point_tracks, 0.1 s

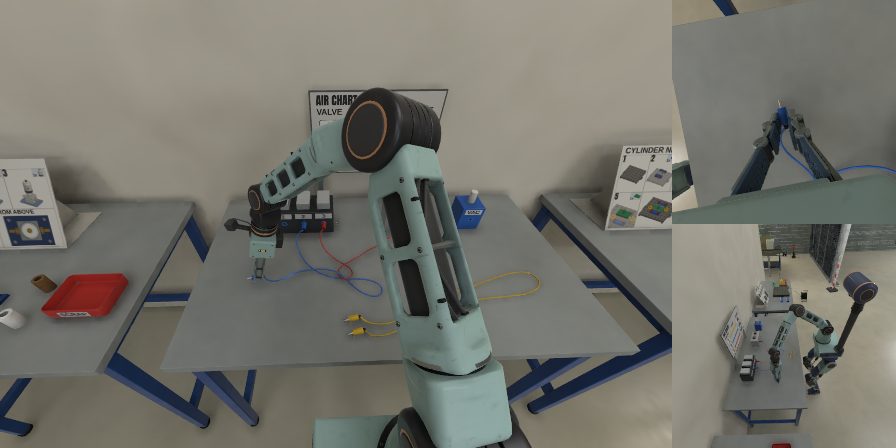R -226 144 765, -26 73 63, -17 -67 72, 14. Base. Head -2 43. Camera 686, 0 -73 -68
0: (261.0, 244.4, 0.690)
1: (257.4, 277.3, 0.753)
2: (257.8, 267.9, 0.777)
base: (0.000, 0.000, 0.000)
head: (-0.034, 0.750)

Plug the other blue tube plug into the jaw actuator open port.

0: (277.6, 238.2, 0.683)
1: (272.2, 268.7, 0.754)
2: (273.3, 263.1, 0.769)
head: (-0.033, 0.752)
